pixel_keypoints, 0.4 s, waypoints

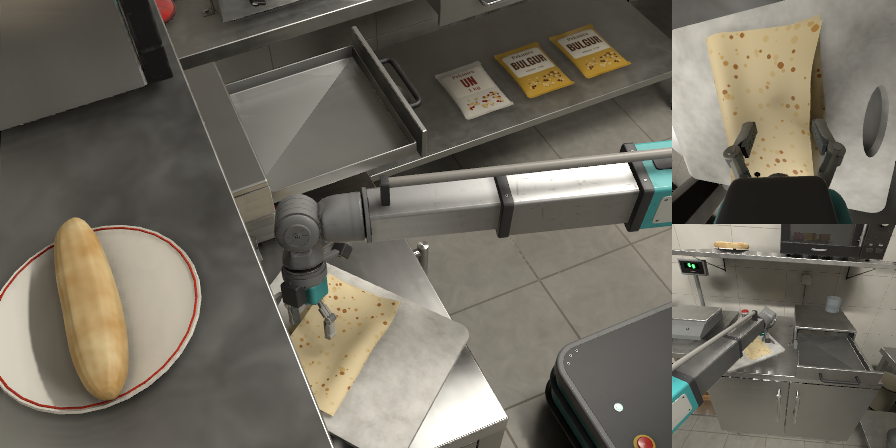R -38 167 1165, 9 86 50, -80 -23 55, 60. Camera 1055, -8 -61 -79

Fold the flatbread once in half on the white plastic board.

R468560500495665502454639502
